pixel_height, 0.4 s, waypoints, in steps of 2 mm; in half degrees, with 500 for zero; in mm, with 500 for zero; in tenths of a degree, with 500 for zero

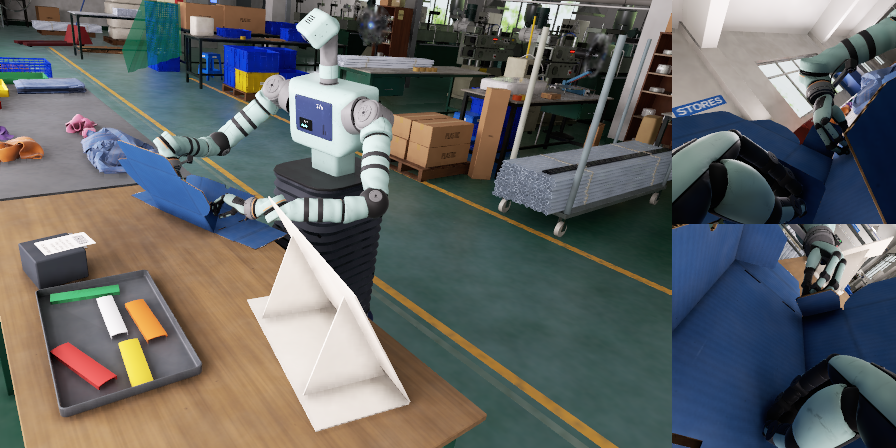R -455 649 1510, -2 100 -2, 53 -1 -85, 0, tips 13 33 103, 17 44 104, 3 46 104. L -296 610 1380, -61 73 29, 74 66 -11, 2, tips 13 -32 105, 18 -47 106, 4 -46 105. Base. Camera 1462, 4 40 91, 100 -10 0

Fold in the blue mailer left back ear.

R179205404500500500500t501505498i500497499m500499500 L216213424500497500501t500500500i500500500m499499500 B500500500
